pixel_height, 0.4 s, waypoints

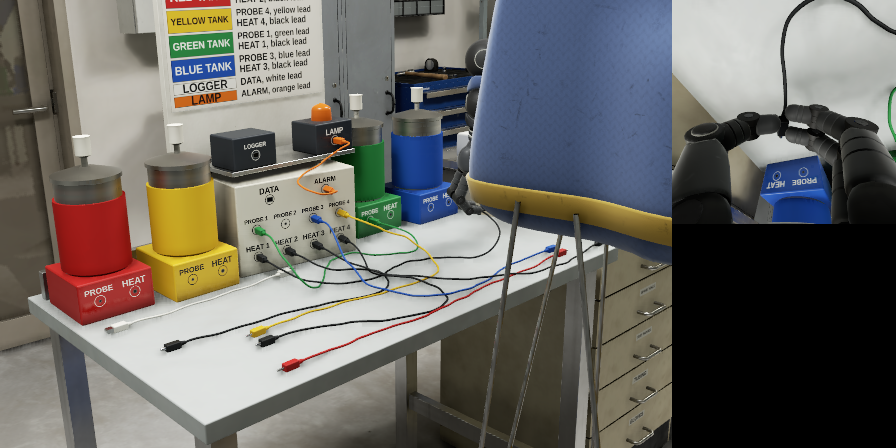R 321 502 1774, 2 98 20, -97 7 -25, 4, tips 0 -15 159, 15 10 160, -15 13 161. Base. Camera 575, -1 28 96, 100 3 0

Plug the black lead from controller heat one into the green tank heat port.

R440210073500446498496t500507496i500496497m500492496 B500500500
